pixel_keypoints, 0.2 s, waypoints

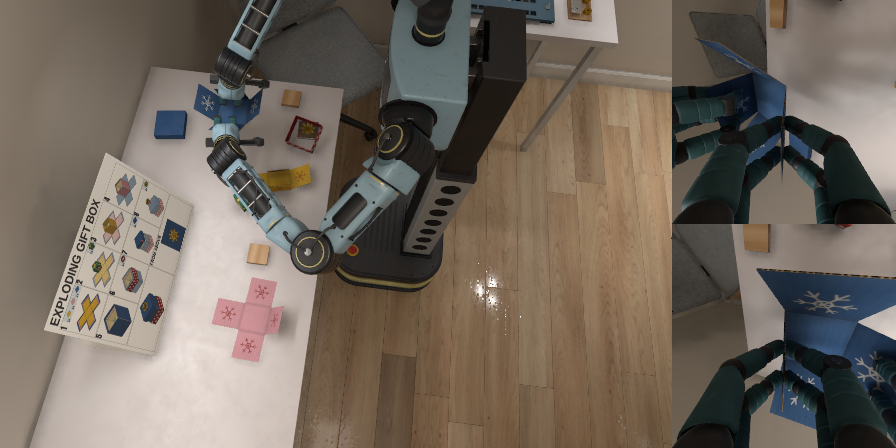R -281 -351 1344, -23 2 97, -4 100 -3, 0, tips 19 -5 131, 19 6 130, -19 4 130, -19 -7 130. L -290 -251 1322, -20 -47 86, -5 88 47, 0, tips 19 6 130, 19 -6 131, -19 -6 130, -19 5 131. Base. Camera 2118, 2 -37 -93

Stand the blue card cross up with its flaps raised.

R396279501395297501395308500t500513494i499480488m499479487r499520488 L390379500390364502390349499t500488494i499524485m499518490r499476485 B500500500
